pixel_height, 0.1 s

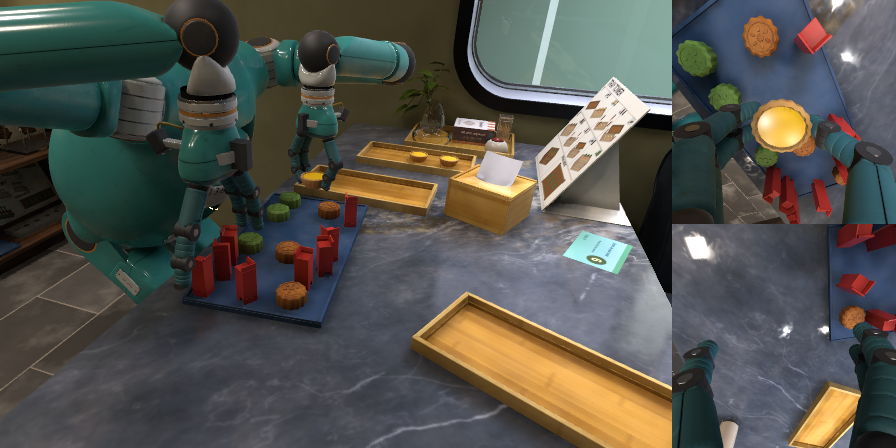R -128 285 492, 0 100 0, 33 0 94, 126, tips 0 -75 146, 12 74 147, -12 74 147. L -27 345 863, 0 100 -1, 71 0 -70, 41, tips 0 28 145, 12 -29 146, -12 -30 147. Base. Camera 472, 2 46 89, 100 -4 0

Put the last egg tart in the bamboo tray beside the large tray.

R219242187500500500500 L326170127501490500485t500495499i500504499m500506499 B500500500
